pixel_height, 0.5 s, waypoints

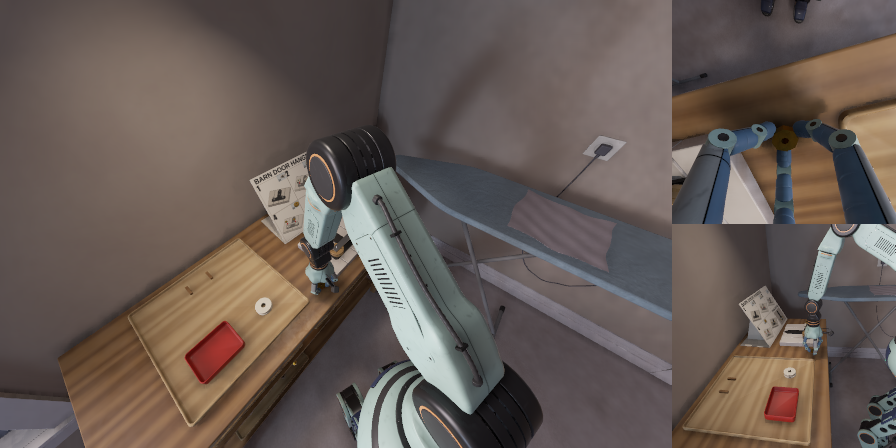R -54 768 375, 0 100 0, -100 0 -9, 24, tips 0 -19 146, 18 10 147, -18 10 146. Base. Camera 790, 0 75 66, 100 0 0

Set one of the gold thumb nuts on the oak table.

R320284017500500500485t500505498i490495495m506498497 B500500500
